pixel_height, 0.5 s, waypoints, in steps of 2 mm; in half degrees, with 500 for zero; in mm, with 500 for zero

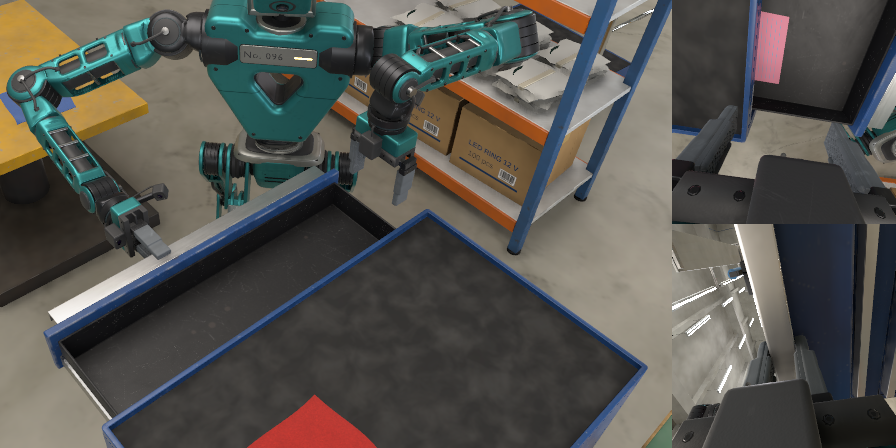R -239 940 835, 68 0 -73, 0 100 0, 24. L 134 799 916, 0 100 0, -69 -1 73, 94. Camera 1856, 5 70 71, 100 -8 0

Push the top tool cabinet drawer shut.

R201295459500499500476 L393188532499500500500
